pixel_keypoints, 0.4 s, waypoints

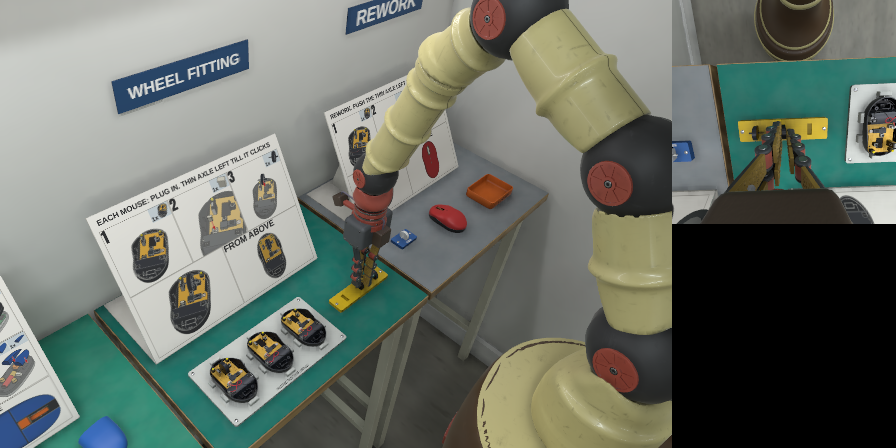R 51 114 1194, -8 75 66, -69 44 -58, 7. Base. Camera 910, 8 -75 -66

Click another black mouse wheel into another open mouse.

R530509490527567489521574492 B500500500
